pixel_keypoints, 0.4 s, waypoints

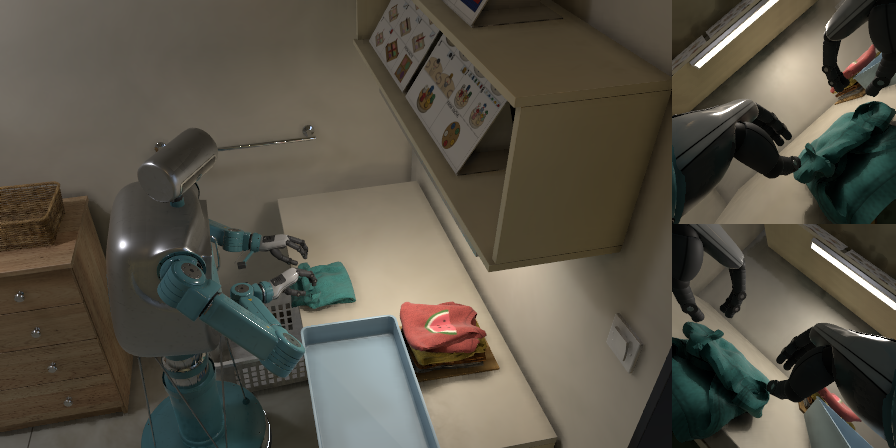R -91 195 1897, 64 36 68, 61 -78 -16, 29, tips 15 25 124, 21 69 125, 4 69 125. L -121 113 2010, 72 57 40, -69 57 44, 30, tips 15 -25 124, 21 -69 126, 4 -70 125. Base. Camera 1378, -3 -80 -60

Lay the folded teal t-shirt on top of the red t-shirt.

R453566501470599501483579503t500497500i500501500m500502500 L444513498461554501475541501t500502500i500498500m500500500 B500500500
